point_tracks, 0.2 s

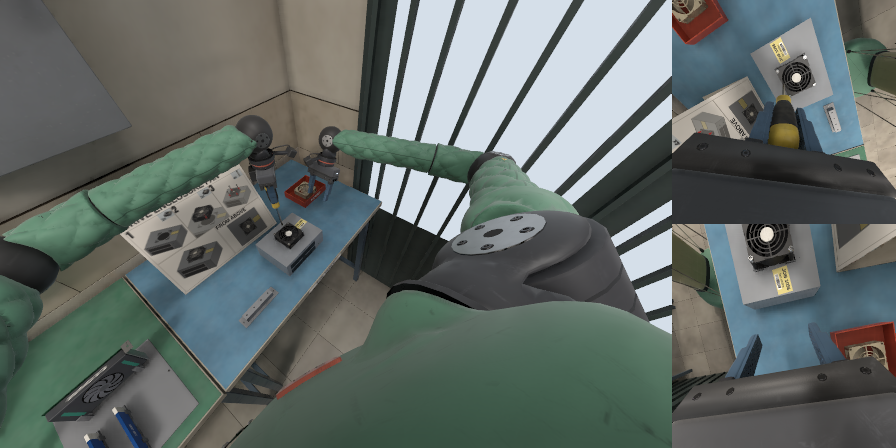R -70 -118 878, -26 84 48, -81 -46 36, 66. L -201 -91 720, 1 64 77, 26 74 -62, 29. Base. Head -38 50. Camera 767, 0 -64 -77
0: (324.3, 163.4, 0.820)
1: (325.8, 197.5, 0.862)
2: (308.6, 188.5, 0.893)
10: (262.7, 163.1, 0.628)
11: (273.1, 199.8, 0.705)
12: (271.8, 189.6, 0.736)
base: (0.000, 0.000, 0.000)
head: (-0.664, 0.872)

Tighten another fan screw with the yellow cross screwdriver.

0: (324.3, 163.5, 0.820)
1: (325.8, 197.6, 0.862)
2: (308.6, 188.6, 0.893)
10: (261.2, 164.3, 0.624)
11: (272.7, 197.4, 0.712)
12: (269.6, 194.1, 0.722)
